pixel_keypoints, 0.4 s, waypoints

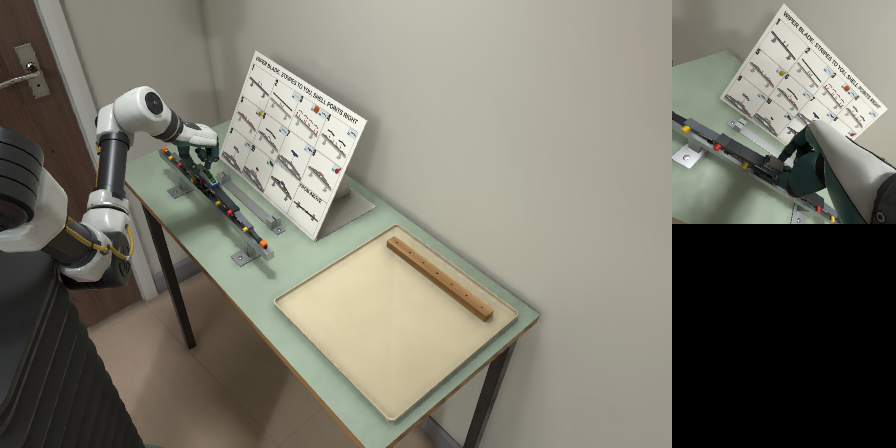R -299 -128 1263, 0 73 68, 77 -44 47, 4, tips 15 32 124, 16 59 126, 6 44 69, -10 41 61, -22 40 56. Base. Camera 916, 0 -73 -68

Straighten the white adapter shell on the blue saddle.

R357344500360417499372409501t500497500i500503500m500500499r500500499l500500499 B500500500
